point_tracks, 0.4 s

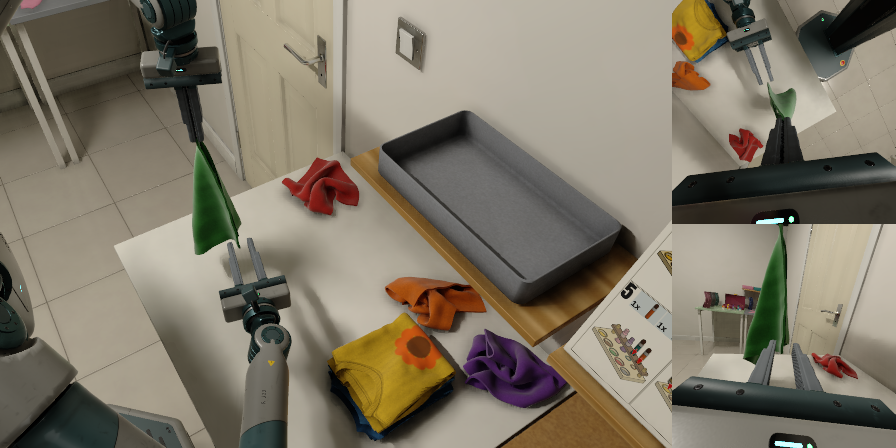R -198 49 1233, -31 -67 67, 95 -22 21, 30. L -264 -171 1115, 0 69 73, -99 11 -10, 2. Base. Camera 1115, 0 -69 -73
0: (252.2, 289.7, 1.152)
1: (228.3, 249.4, 1.227)
2: (251.8, 244.0, 1.238)
10: (183.5, 77.4, 1.028)
11: (189.2, 133.1, 1.114)
12: (201.2, 132.0, 1.116)
base: (0.000, 0.000, 0.000)

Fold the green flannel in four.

0: (249.4, 282.9, 1.162)
1: (225.9, 243.4, 1.238)
2: (249.2, 238.1, 1.248)
10: (183.5, 77.3, 1.027)
11: (189.7, 132.9, 1.113)
12: (200.7, 131.9, 1.116)
